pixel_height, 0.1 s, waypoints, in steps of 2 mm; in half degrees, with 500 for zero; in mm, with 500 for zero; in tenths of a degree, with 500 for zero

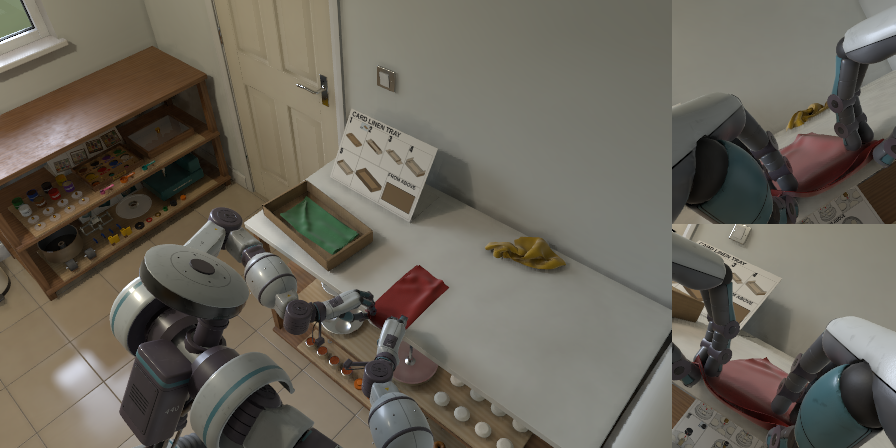R 98 1480 988, 18 78 60, 38 -62 69, 12, tips 22 41 153, 30 74 154, 5 74 154. L 18 1480 1065, 59 78 21, -66 62 -42, 2, tips 22 -48 152, 30 -69 153, 6 -72 154. Base. Camera 2293, -4 71 71, 100 6 0

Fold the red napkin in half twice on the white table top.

R393332407500500500494t500504500i500496500m500495500 L367313406500500500498t500498500i499502500m500502500 B500500500
